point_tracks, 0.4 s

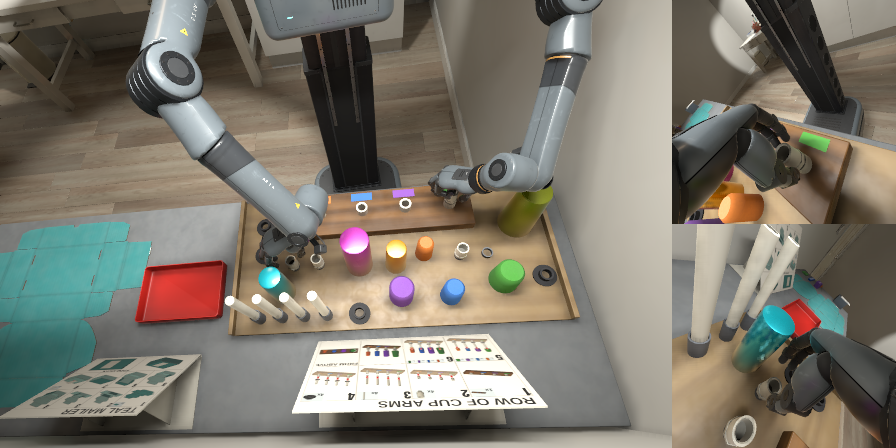R -126 87 924, 13 43 89, -96 28 1, 50, tips 17 14 124, 27 80 125, 6 81 124, -16 80 121. L 301 -81 933, 14 43 89, 82 46 -35, 42, tips 17 -18 124, 26 -76 124, 6 -76 125, -13 -40 67. Base. Camera 948, -14 -43 -89
0: (272.9, 238.6, 0.817)
1: (299.4, 252.9, 0.924)
2: (273.4, 260.5, 0.924)
3: (0.017, 0.014, 0.124)
4: (0.027, 0.080, 0.125)
5: (0.006, 0.081, 0.124)
6: (-0.016, 0.080, 0.121)
10: (458.1, 165.6, 0.826)
11: (461.5, 197.1, 0.923)
12: (439.5, 187.0, 0.944)
13: (0.017, -0.018, 0.124)
14: (0.026, -0.076, 0.124)
15: (0.006, -0.076, 0.125)
16: (-0.013, -0.040, 0.067)
base: (0.000, 0.000, 0.000)

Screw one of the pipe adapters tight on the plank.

0: (272.9, 238.5, 0.817)
1: (299.4, 252.9, 0.924)
2: (273.3, 260.4, 0.924)
4: (0.027, 0.081, 0.125)
5: (0.006, 0.081, 0.125)
10: (458.3, 165.6, 0.827)
11: (461.9, 188.4, 0.934)
12: (439.5, 196.1, 0.933)
14: (0.027, -0.075, 0.124)
16: (-0.013, -0.041, 0.066)
base: (0.000, 0.000, -0.001)
